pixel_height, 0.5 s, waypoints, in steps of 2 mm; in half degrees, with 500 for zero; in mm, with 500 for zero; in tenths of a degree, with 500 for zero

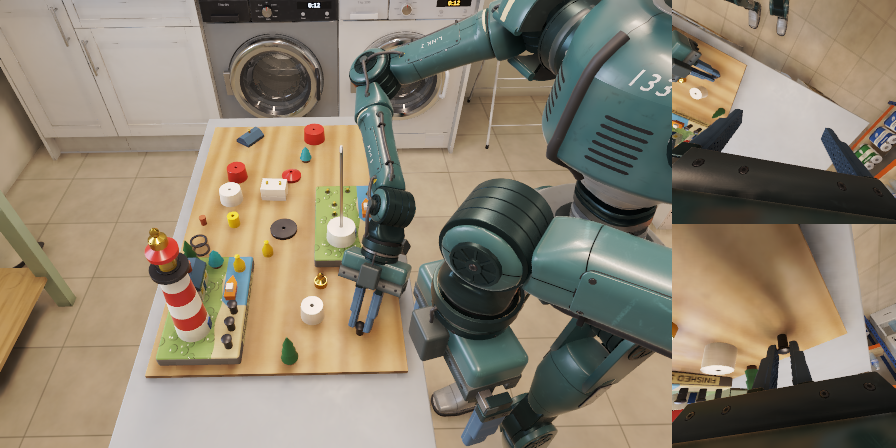R 37 704 442, -24 81 -53, 91 0 -41, 17. L 108 446 218, 0 100 0, 27 0 -96, 110. Base. Camera 1595, -1 72 69, 100 1 0

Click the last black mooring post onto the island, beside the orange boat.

R361307466500500500483 L446373574 B500500500
